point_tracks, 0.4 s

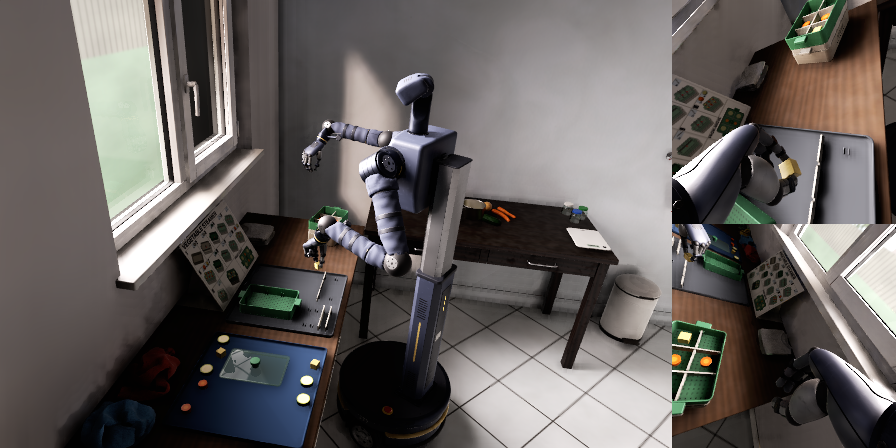R -114 -276 2358, -5 89 45, -77 25 -59, 14, tips 15 32 125, 21 61 125, 4 61 126, -12 62 122, -28 63 109. L -71 156 1897, 3 94 34, 56 27 -78, 9, tips 16 -29 124, 17 -63 125, 6 -44 66, -10 -42 59, -22 -41 53. Base. Camera 1119, 5 -89 -45
0: (313.0, 144.6, 2.304)
1: (314.9, 167.2, 2.368)
2: (309.5, 168.4, 2.349)
3: (0.015, 0.032, 0.125)
4: (0.021, 0.061, 0.125)
5: (0.004, 0.061, 0.126)
6: (-0.012, 0.062, 0.122)
7: (-0.028, 0.063, 0.109)
10: (316.1, 234.0, 1.856)
11: (319.2, 263.0, 1.886)
12: (315.4, 260.6, 1.909)
13: (0.016, -0.029, 0.124)
14: (0.017, -0.063, 0.125)
15: (0.006, -0.044, 0.066)
16: (-0.010, -0.042, 0.059)
17: (-0.022, -0.041, 0.053)
base: (0.000, 0.000, 0.000)

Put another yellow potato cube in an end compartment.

0: (313.0, 144.7, 2.305)
1: (314.9, 167.3, 2.369)
2: (309.6, 168.5, 2.349)
3: (0.015, 0.033, 0.124)
6: (-0.012, 0.061, 0.122)
10: (316.5, 218.8, 1.940)
11: (317.6, 246.7, 1.971)
12: (316.1, 245.1, 1.989)
13: (0.017, -0.046, 0.119)
14: (0.018, -0.045, 0.119)
15: (0.006, -0.045, 0.063)
16: (-0.010, -0.042, 0.057)
17: (-0.021, -0.041, 0.052)
